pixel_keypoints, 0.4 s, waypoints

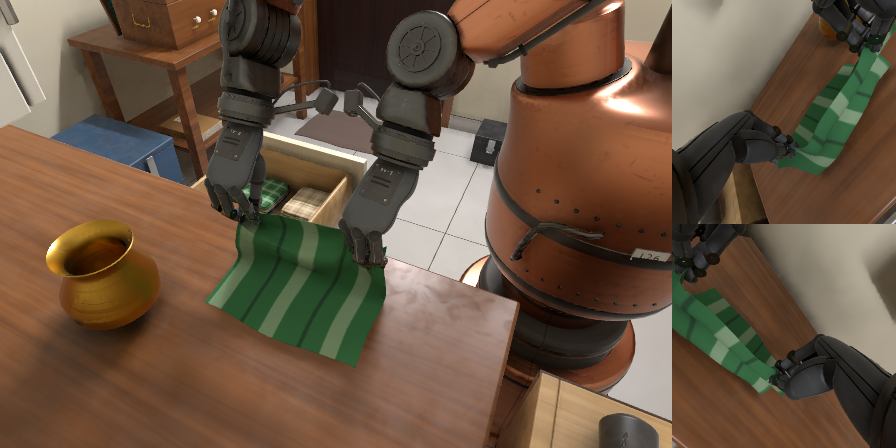R -108 -10 549, 4 70 72, -40 67 -63, 0, tips 13 32 103, 18 41 105, 3 37 105, -11 38 102. L 33 32 498, 5 69 73, 54 -63 56, 0, tips 10 -40 104, 19 -42 106, 3 -42 107, -10 -38 102. Camera 1319, -1 -74 -67

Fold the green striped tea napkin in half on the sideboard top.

R421344586436457563429470563t505534479i496477486m502489493r500501500 L548390593547507567539521566t509461474i495525486m501515491r500499500
